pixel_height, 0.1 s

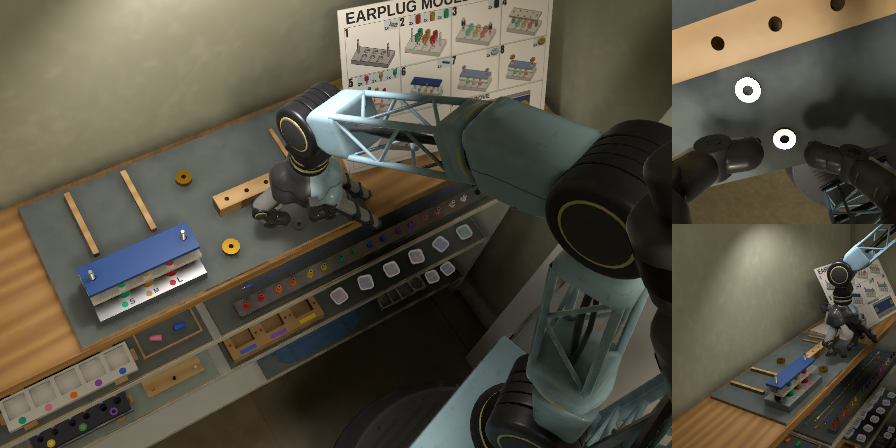R 68 1078 627, 0 100 0, 98 0 20, 31, tips 0 -28 158, 30 122 159, 0 26 160, -30 125 157. Camera 1108, 11 86 50, 99 -12 0

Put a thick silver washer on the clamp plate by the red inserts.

R299220023500500500501t500500501i500503497m500500500r500500500
